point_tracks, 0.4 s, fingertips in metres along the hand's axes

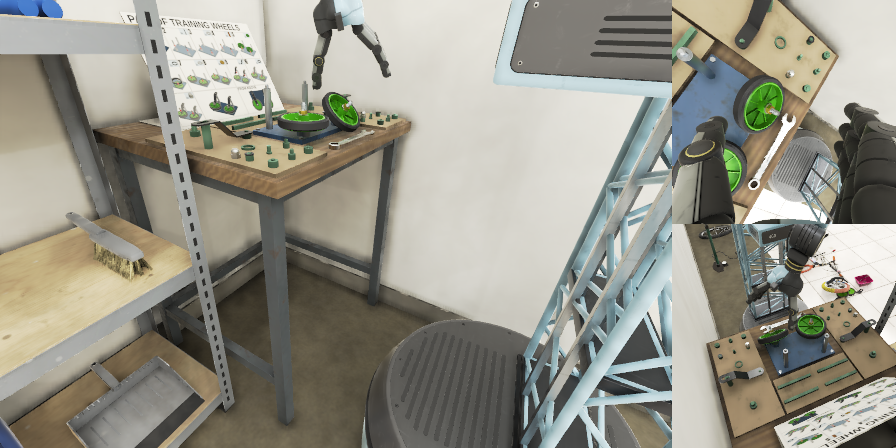R 36 -389 822, 23 63 75, 97 -18 -14, 152, tips 0 -90 177, 30 88 178, 0 88 179, -30 88 179. Base. Camera 1012, 3 -87 -49
0: (338.6, 19.7, 0.733)
1: (316.4, 79.5, 0.835)
2: (382.3, 62.6, 0.810)
3 thumb: (0.000, -0.090, 0.177)
4 index: (0.030, 0.088, 0.178)
5 middle: (0.000, 0.088, 0.179)
6 ring: (-0.030, 0.088, 0.179)
base: (0.000, 0.000, 0.000)

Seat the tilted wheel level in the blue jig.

0: (340.3, 26.4, 0.734)
1: (316.2, 84.1, 0.836)
2: (378.9, 62.8, 0.836)
3 thumb: (0.000, -0.090, 0.175)
4 index: (0.030, 0.087, 0.178)
5 middle: (0.000, 0.088, 0.177)
6 ring: (-0.030, 0.088, 0.178)
